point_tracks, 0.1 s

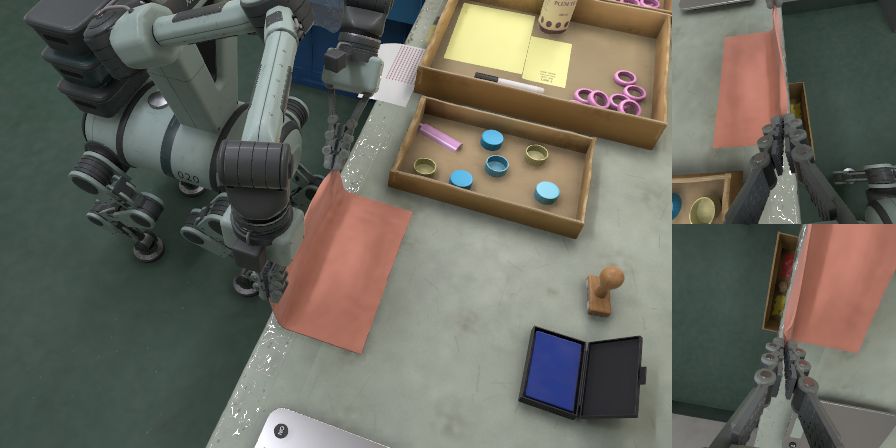R -86 86 767, -3 59 81, 94 30 -19, 3. L -2 -103 905, -20 95 24, -96 -24 12, 2. Camera 1500, 0 -60 -80
0: (263.7, 235.7, 0.670)
1: (262.7, 284.5, 0.769)
2: (278.1, 289.8, 0.765)
10: (350.0, 80.6, 0.877)
11: (327.3, 155.8, 0.907)
12: (340.8, 158.9, 0.904)

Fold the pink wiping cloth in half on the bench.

0: (280.5, 239.3, 0.662)
1: (278.2, 288.5, 0.761)
2: (292.1, 293.3, 0.757)
10: (363.0, 82.2, 0.867)
11: (340.9, 158.3, 0.898)
12: (353.3, 161.1, 0.897)
